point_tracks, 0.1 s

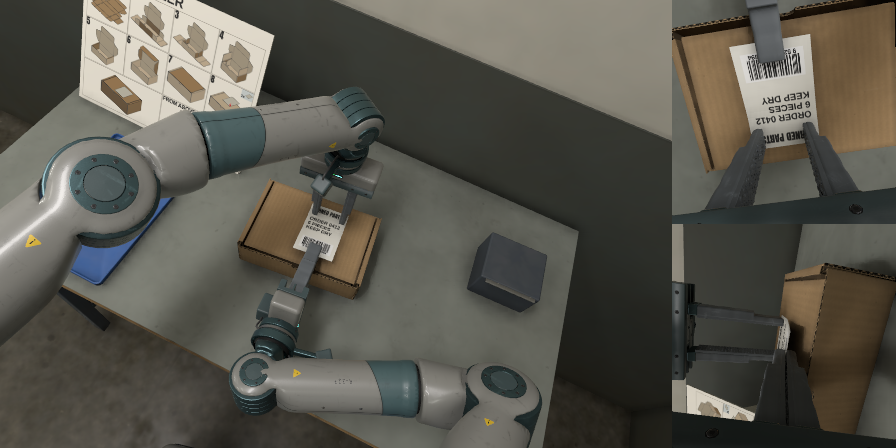R -41 51 797, 28 -69 67, -20 64 74, 0. L -11 -24 846, -14 49 86, -94 -34 4, 44. Camera 806, 14 -49 -86
0: (289.5, 304.2, 0.717)
1: (313.5, 247.7, 0.790)
2: (311.7, 254.2, 0.805)
10: (338.4, 174.8, 0.742)
11: (313.9, 205.2, 0.847)
12: (344.9, 216.5, 0.844)

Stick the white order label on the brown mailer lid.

0: (289.6, 303.7, 0.716)
1: (314.2, 244.9, 0.784)
2: (311.2, 256.0, 0.809)
10: (338.2, 176.3, 0.746)
11: (313.7, 206.5, 0.851)
12: (344.5, 217.7, 0.848)
